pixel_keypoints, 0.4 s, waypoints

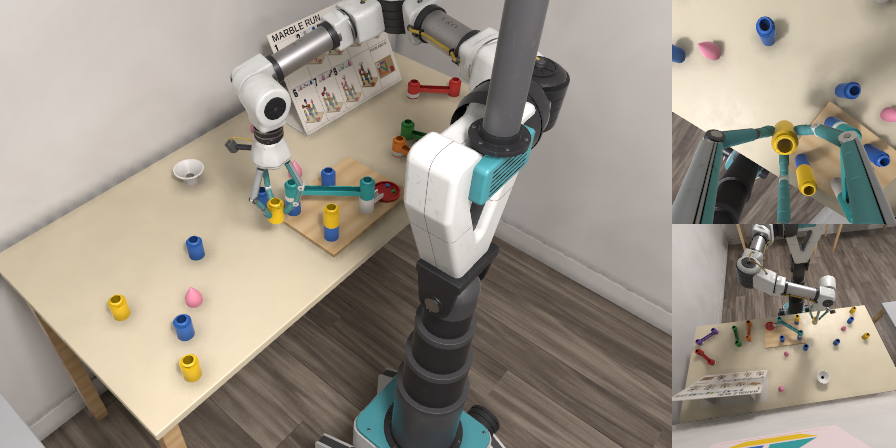R -136 -35 1398, -1 70 71, 60 -57 57, 31, tips 0 -21 199, 19 11 199, -19 11 199. Base. Camera 1873, 0 -70 -71

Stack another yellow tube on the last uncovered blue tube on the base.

R475327557472395557481383550t500509498i485491495m515494495 B500500500
